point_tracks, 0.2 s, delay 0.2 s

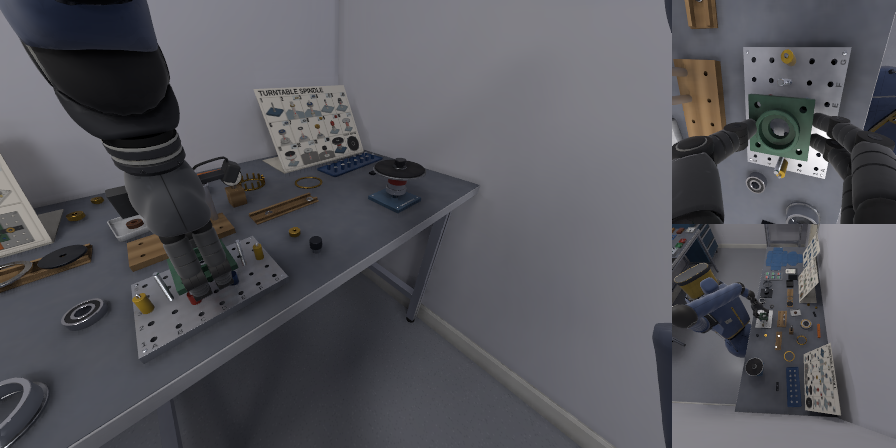R -214 59 357, -14 71 70, 62 61 -49, 68, tips 0 -46 176, 15 44 178, -15 45 178. Base. Head -3 34. Camera 316, 0 -83 -56
0: (172.8, 201.7, 0.274)
1: (192.1, 241.8, 0.379)
2: (210.2, 279.9, 0.335)
3: (0.000, -0.046, 0.176)
4: (0.015, 0.044, 0.178)
5: (-0.015, 0.045, 0.178)
base: (0.000, 0.000, 0.000)
head: (-0.053, 0.594)

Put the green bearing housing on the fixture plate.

0: (174.6, 202.8, 0.273)
1: (195.0, 245.5, 0.375)
2: (209.9, 277.7, 0.338)
3: (0.000, -0.025, 0.172)
4: (0.015, 0.027, 0.175)
5: (-0.015, 0.028, 0.175)
